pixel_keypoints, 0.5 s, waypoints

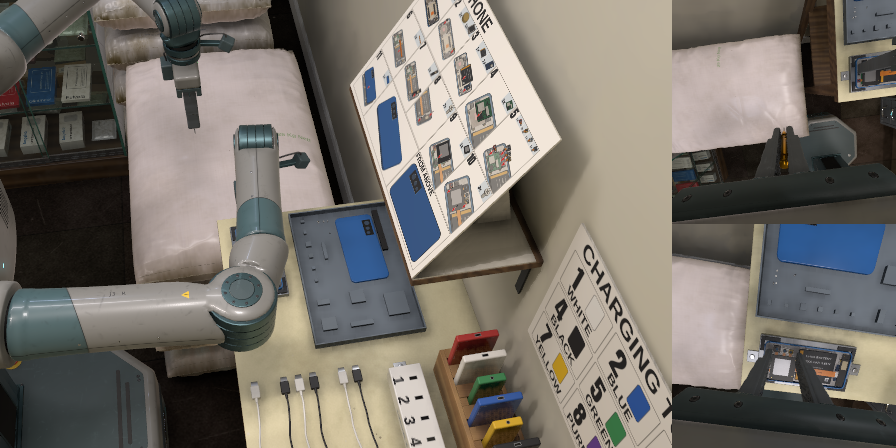R -152 24 1486, -5 63 77, 20 77 -61, 43. L -297 -218 1524, -5 62 79, 22 77 -60, 10. Base. Camera 1219, 5 -62 -79

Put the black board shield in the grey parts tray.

R423456497423496499427536496 L351276500358347502357337498 B500500500
